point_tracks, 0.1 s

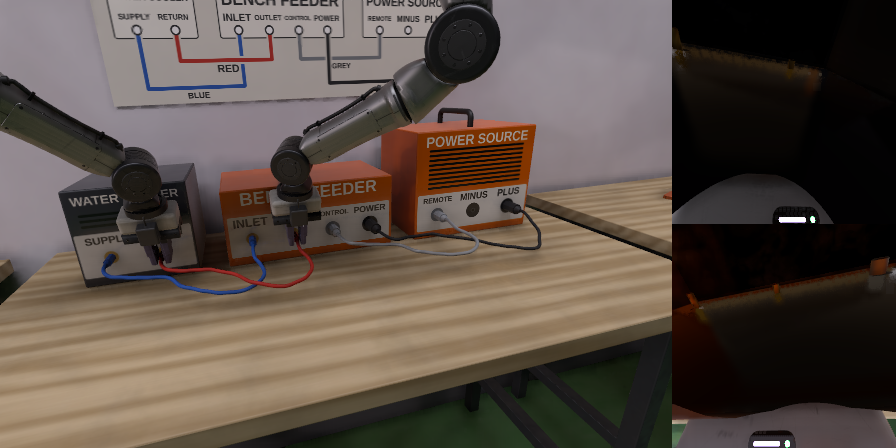R -84 24 778, -4 82 58, 97 -12 23, 13. L -339 57 715, -3 81 58, 97 -13 23, 13. Base. Camera 351, -4 -94 -34
0: (293.7, 184.8, 0.709)
1: (287.4, 235.6, 0.774)
2: (303.0, 233.5, 0.782)
10: (143.6, 200.3, 0.645)
11: (169.6, 251.4, 0.719)
12: (151.1, 253.9, 0.712)
base: (0.000, 0.000, 0.000)

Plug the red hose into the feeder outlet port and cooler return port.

0: (293.2, 183.6, 0.713)
1: (290.1, 233.3, 0.781)
2: (299.4, 232.1, 0.786)
10: (144.1, 199.1, 0.650)
11: (166.3, 250.1, 0.723)
12: (155.2, 251.6, 0.718)
